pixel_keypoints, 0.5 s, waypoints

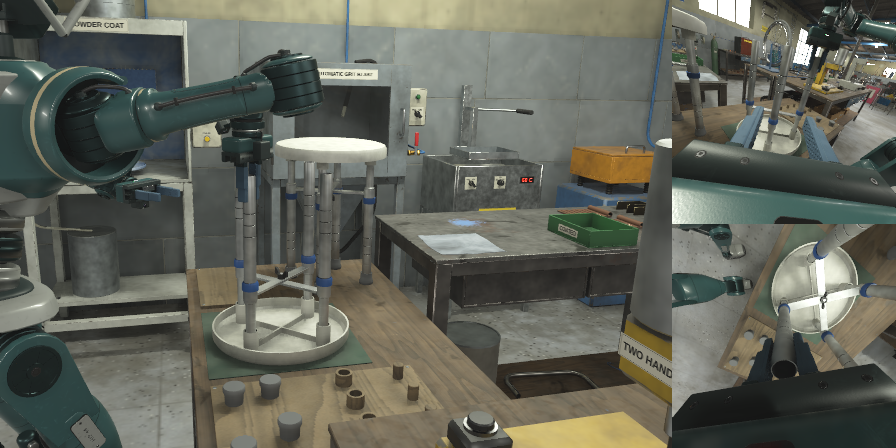R -180 -60 1240, -2 97 25, 50 -21 84, 27. L -428 -73 1512, 87 14 -48, -50 21 -84, 56. Base. Camera 607, 2 -97 -25

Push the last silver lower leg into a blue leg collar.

R413364499410453508416450490 L297447500319459500341452500 B500500500
